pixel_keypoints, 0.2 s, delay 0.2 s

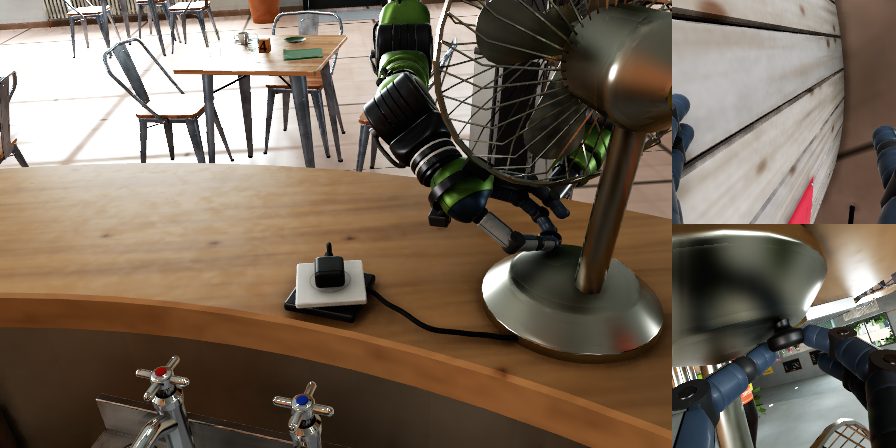R 255 11 704, 88 48 2, 35 -68 64, 23, tips 0 -14 146, 12 21 147, -12 32 147. L 311 237 1139, -28 95 15, 62 6 78, 126, tips 0 75 145, 12 -74 147, -12 -74 147. Camera 1521, -5 -86 -51

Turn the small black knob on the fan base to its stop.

R605424500689516499694475504t500496500i500504500m500504500 L677594500672674500641685500
